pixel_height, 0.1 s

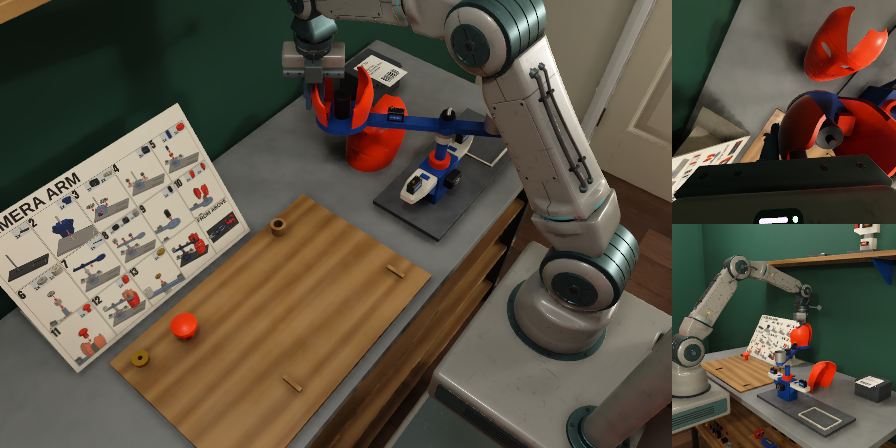R -41 709 872, -2 100 0, 100 2 1, 11. Base. Camera 946, 0 78 63, 100 0 0

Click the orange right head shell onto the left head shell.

R313101237500500500514 B500500500
